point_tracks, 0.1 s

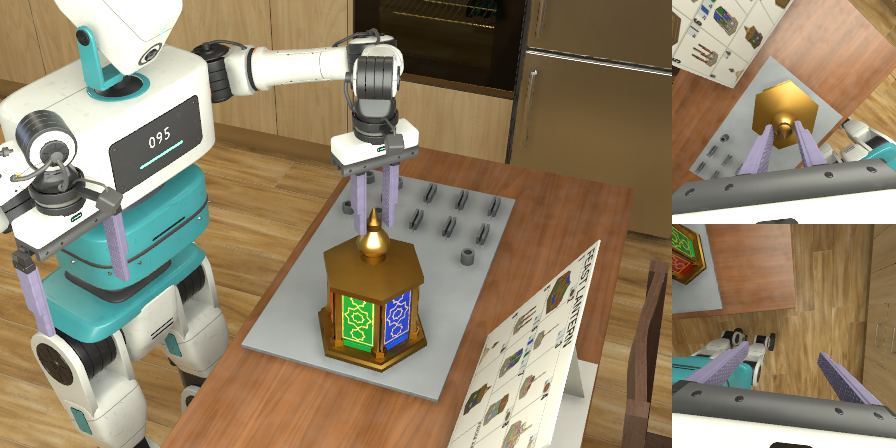R -353 103 1235, 1 79 61, -57 50 -65, 128. L 62 -4 1424, 2 80 60, -90 27 -34, 39. Base. Camera 1997, -1 -79 -61
0: (67.3, 229.1, 1.162)
1: (122.4, 268.4, 1.282)
2: (42.2, 327.1, 1.187)
10: (373.8, 157.8, 1.353)
11: (357.0, 225.5, 1.414)
12: (389.4, 215.6, 1.434)
base: (0.000, 0.000, 0.000)

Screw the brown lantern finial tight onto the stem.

0: (67.1, 229.2, 1.161)
1: (122.2, 268.5, 1.282)
2: (42.1, 327.2, 1.187)
10: (373.6, 157.8, 1.353)
11: (357.6, 225.1, 1.415)
12: (388.5, 215.7, 1.434)
